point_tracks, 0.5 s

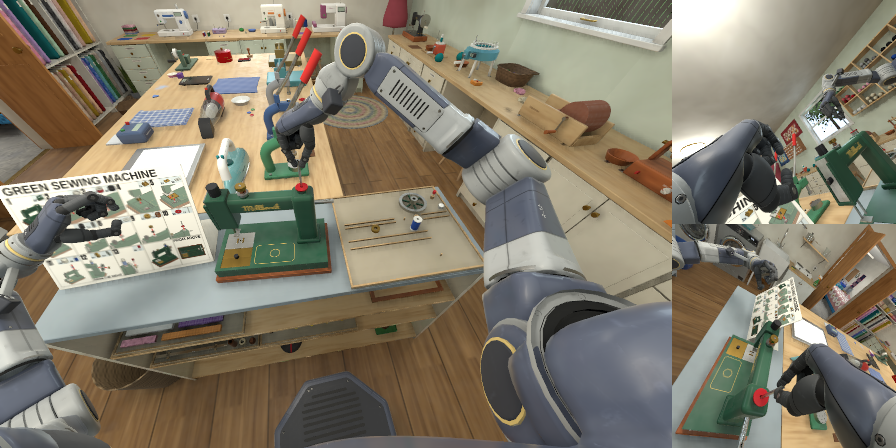R -86 -141 508, -5 65 76, -99 -15 6, 0, tips 15 39 124, 16 54 125, 7 45 63, -10 43 56, -22 41 51. L -451 -22 474, 68 -20 70, -29 81 51, 12, tips 17 -28 106, 17 -66 108, 6 -43 74, -10 -40 66, -21 -39 59. Base. Head -11 50. Camera 622, 0 -64 -77
0: (292.0, 105.3, 0.417)
1: (301.3, 161.4, 0.507)
2: (292.7, 160.3, 0.508)
3: (0.015, 0.039, 0.124)
4: (0.016, 0.054, 0.125)
5: (0.007, 0.045, 0.063)
6: (-0.010, 0.043, 0.056)
7: (-0.022, 0.041, 0.051)
10: (28.5, 224.4, 0.390)
11: (123.2, 218.8, 0.482)
12: (120.2, 206.3, 0.466)
13: (0.017, -0.028, 0.106)
14: (0.017, -0.066, 0.108)
15: (0.006, -0.043, 0.074)
16: (-0.010, -0.040, 0.066)
17: (-0.021, -0.039, 0.059)
base: (0.000, 0.000, 0.000)
head: (-0.200, 0.869)

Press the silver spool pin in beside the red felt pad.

0: (292.2, 106.8, 0.418)
1: (301.4, 162.5, 0.508)
2: (292.8, 161.3, 0.509)
3: (0.017, 0.053, 0.119)
4: (0.018, 0.041, 0.120)
7: (-0.021, 0.041, 0.051)
15: (0.006, -0.044, 0.073)
